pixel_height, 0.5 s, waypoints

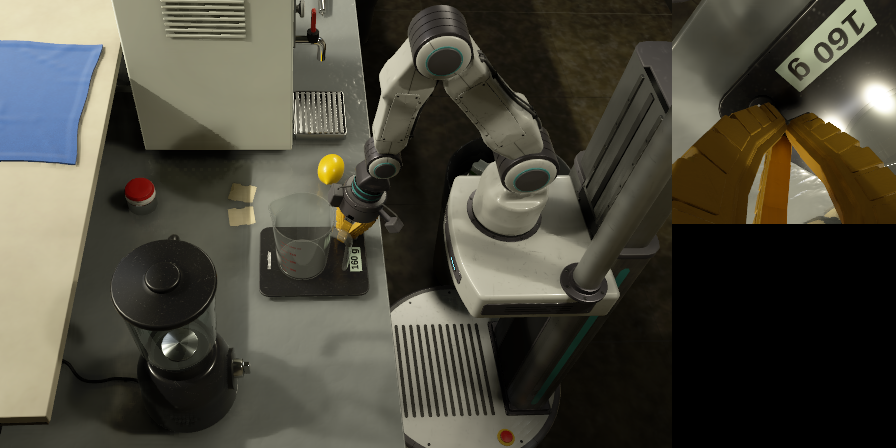R 85 1193 879, -22 97 -1, -43 -11 -90, 1. Camera 1223, 4 80 60, 100 -6 0

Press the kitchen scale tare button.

R344235025500500500501
